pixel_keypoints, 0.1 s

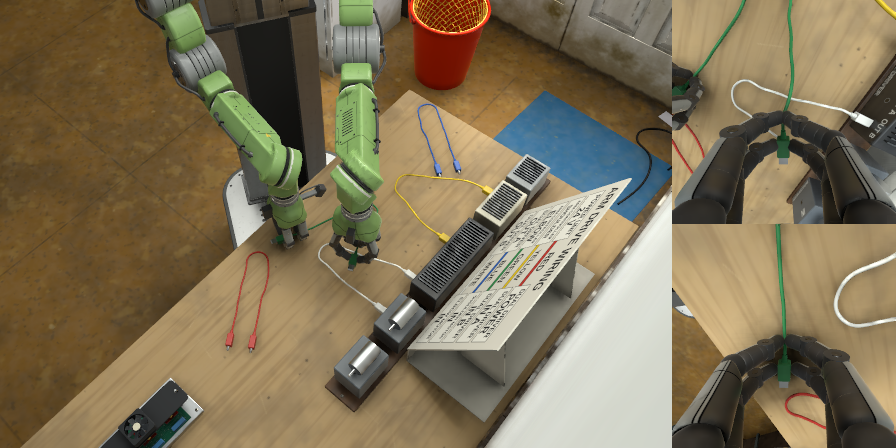R -103 21 1428, 2 53 85, 44 76 -48, 0, tips 18 -7 148, 18 9 148, -18 15 146, -18 -16 146. L 43 54 1314, 3 54 84, 95 24 -18, 0, tips 18 3 146, 18 -6 147, -18 -13 146, -18 12 146. Base. Camera 1240, -3 -52 -85

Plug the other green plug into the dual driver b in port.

R450470501452508501456518501t500523486i500469480m500472485r500529485 L520490500t500467475i500545462m500546466r500455467 B500500500
